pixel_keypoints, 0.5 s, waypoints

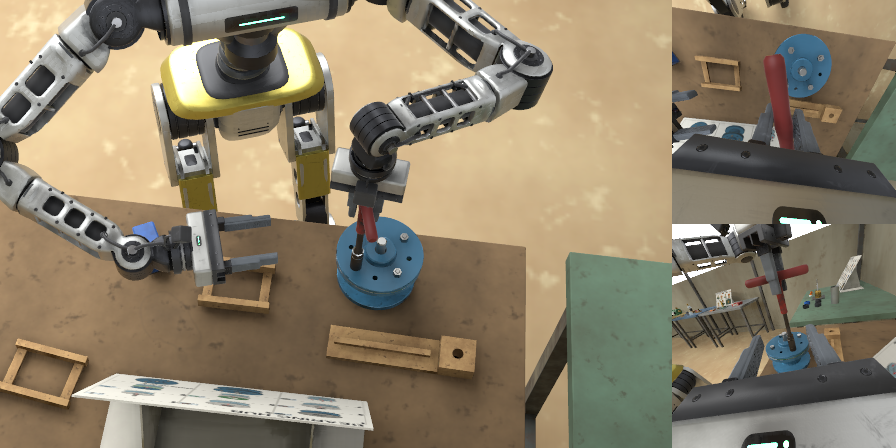R -110 25 1700, 98 -13 15, 19 84 -51, 60. L 45 -21 1682, -6 54 84, 98 20 -6, 25. Base. Camera 2466, 6 -53 -84

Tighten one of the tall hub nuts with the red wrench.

R355537500426491500434554500 L535413501534483501522477501 B501500500
